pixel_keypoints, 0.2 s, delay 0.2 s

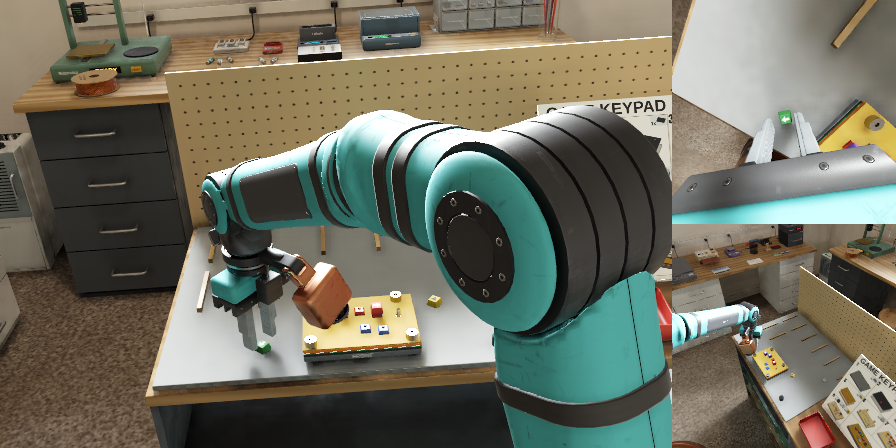R -112 162 1026, 6 87 49, 62 -41 66, 29. Base. Camera 1412, -6 -87 -49

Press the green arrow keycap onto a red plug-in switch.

R414562502413676502436652501 B500500500
